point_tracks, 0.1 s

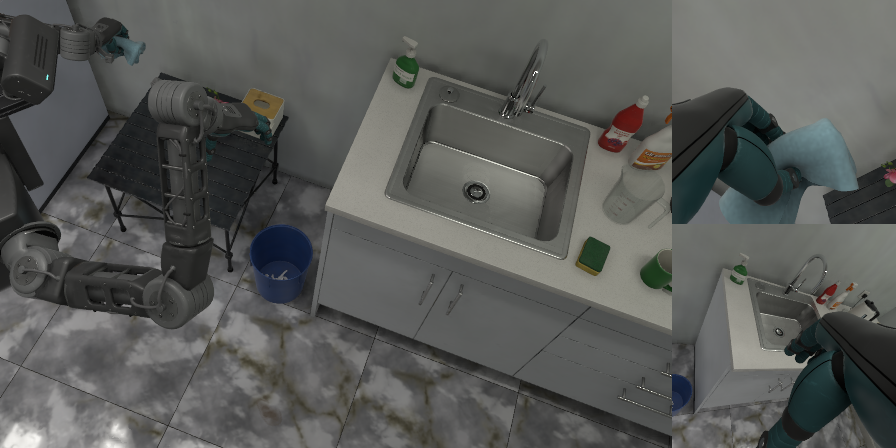R -198 -157 1247, -10 50 86, 81 -46 36, 96, tips 15 -12 123, 21 106 124, 4 106 125, -13 107 122. L -622 -514 1845, 0 20 98, -30 93 -20, 12, tips 19 -38 122, 22 -65 126, 4 -64 125, -13 -59 122. Base. Camera 2419, 10 -50 -86
0: (230.8, 101.8, 1.144)
1: (207.1, 155.1, 1.226)
2: (258.9, 130.7, 1.268)
3: (0.015, -0.012, 0.123)
4: (0.021, 0.106, 0.124)
5: (0.004, 0.106, 0.125)
6: (-0.013, 0.107, 0.122)
10: (105.1, 24.0, 1.728)
11: (117.6, 49.9, 1.842)
12: (121.6, 40.3, 1.848)
13: (0.019, -0.038, 0.122)
14: (0.022, -0.065, 0.126)
15: (0.004, -0.064, 0.125)
16: (-0.013, -0.059, 0.122)
base: (0.000, 0.000, 0.000)

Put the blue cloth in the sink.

0: (230.8, 101.6, 1.144)
1: (207.1, 155.0, 1.226)
2: (258.9, 130.6, 1.268)
10: (105.1, 24.0, 1.727)
11: (118.3, 48.0, 1.843)
12: (120.9, 41.9, 1.847)
13: (0.019, -0.062, 0.111)
14: (0.020, -0.045, 0.118)
15: (0.004, -0.053, 0.121)
16: (-0.013, -0.058, 0.122)
base: (0.003, -0.004, -0.004)
